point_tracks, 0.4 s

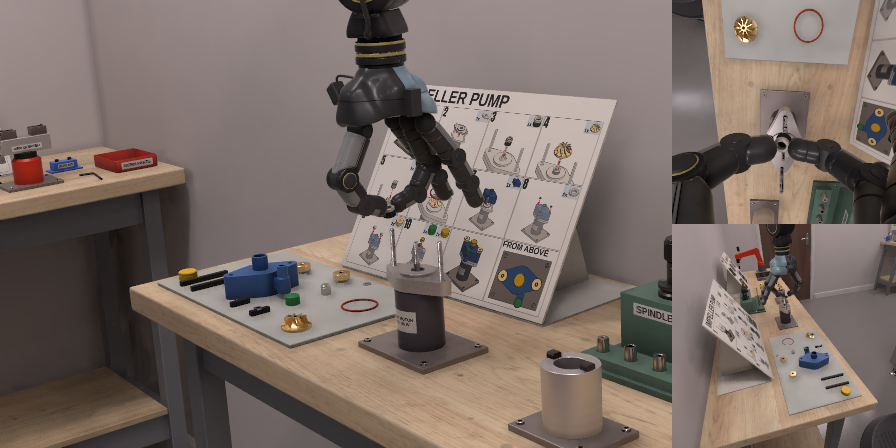R 66 -17 1354, 7 97 24, 83 -19 53, 10, tips 0 -19 158, 30 108 170, 0 14 160, -30 108 169. Base. Camera 1334, -8 -97 -24
0: (383.2, 110.8, 1.325)
1: (379.5, 211.5, 1.346)
2: (399.1, 206.9, 1.362)
3: (0.000, -0.019, 0.158)
4: (0.030, 0.108, 0.170)
5: (0.000, 0.014, 0.160)
6: (-0.030, 0.108, 0.169)
base: (0.000, 0.000, 0.000)

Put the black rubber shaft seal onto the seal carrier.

0: (406.7, 128.1, 1.295)
1: (404.0, 230.6, 1.317)
2: (421.8, 226.2, 1.331)
3: (0.000, -0.017, 0.158)
4: (0.030, 0.117, 0.163)
6: (-0.030, 0.116, 0.164)
